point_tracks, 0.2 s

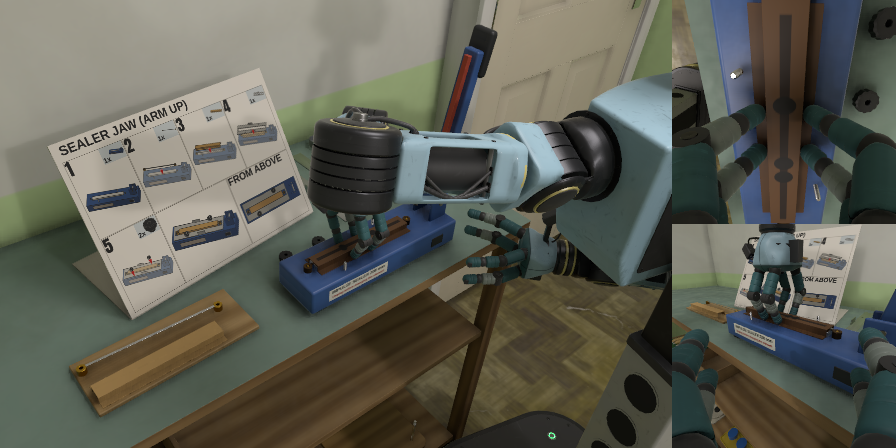R 233 37 1048, -98 -13 13, 18 -60 77, 112, tips 19 -66 131, 19 66 131, -19 66 131, -19 -66 131. L 34 29 1076, -4 79 61, -62 -50 60, 28, tips 18 22 131, 19 -22 131, -19 -22 131, -19 22 131. Base. Camera 757, 4 -79 -62
0: (544.6, 254.3, 1.032)
1: (471.6, 270.3, 0.997)
2: (472.6, 221.3, 1.099)
3: (0.019, -0.066, 0.131)
4: (0.019, 0.066, 0.131)
5: (-0.019, 0.066, 0.131)
6: (-0.019, -0.066, 0.131)
10: (358.5, 183.0, 1.002)
11: (345.5, 232.7, 1.091)
12: (363.1, 247.1, 1.061)
13: (0.018, 0.022, 0.131)
14: (0.019, -0.022, 0.131)
15: (-0.019, -0.022, 0.131)
16: (-0.019, 0.022, 0.131)
base: (0.000, 0.000, 0.000)

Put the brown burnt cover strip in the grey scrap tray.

0: (544.6, 254.3, 1.032)
1: (471.7, 270.3, 0.997)
2: (472.6, 221.2, 1.099)
10: (358.9, 179.2, 0.998)
11: (348.4, 231.6, 1.081)
12: (360.7, 241.6, 1.061)
13: (0.018, 0.013, 0.128)
14: (0.019, -0.007, 0.126)
15: (-0.019, -0.008, 0.126)
16: (-0.019, 0.008, 0.127)
